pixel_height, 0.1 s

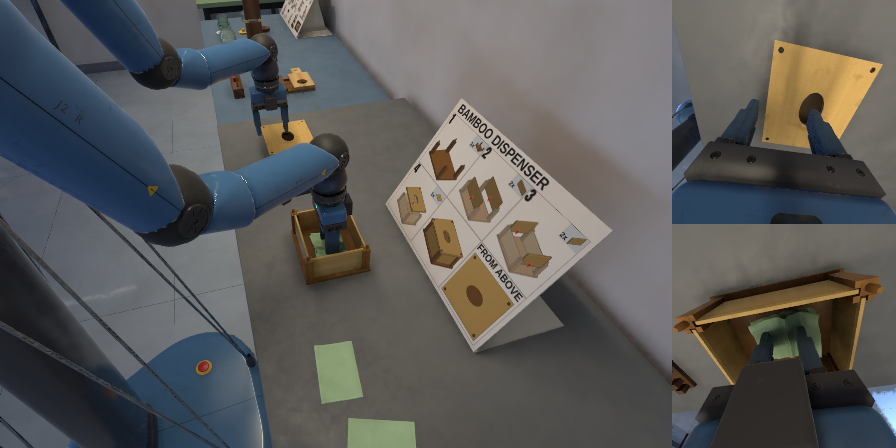R -14 626 603, 0 100 0, 26 0 -97, 36. L -186 602 1038, 0 100 0, 96 0 29, 68. Base. Camera 657, 0 69 72, 100 0 0

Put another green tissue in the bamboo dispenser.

R328233053 L271127056
